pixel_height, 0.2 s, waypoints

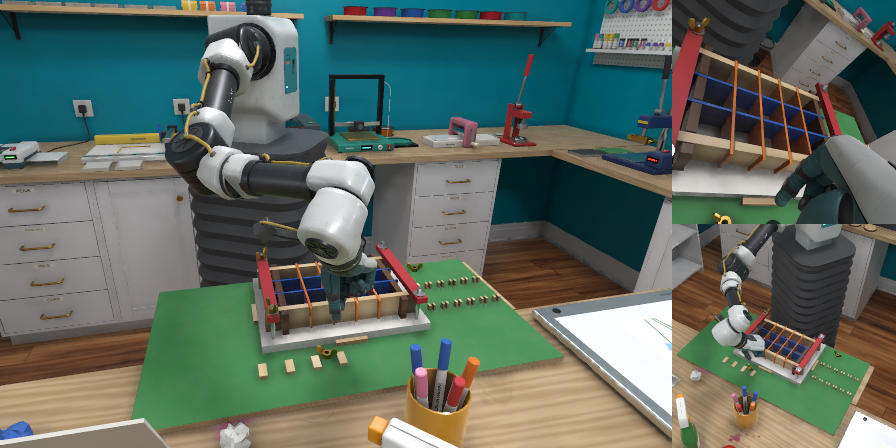R 12 409 605, 0 100 1, 26 -1 97, 5, tips 15 32 124, 15 61 126, 6 44 75, -10 40 66, -22 39 60. Base. Camera 522, 1 39 92, 100 -2 0

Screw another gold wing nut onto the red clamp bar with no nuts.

R336330071499497501499t501500500i500500500m500501500r499500500l500499500 B500500500
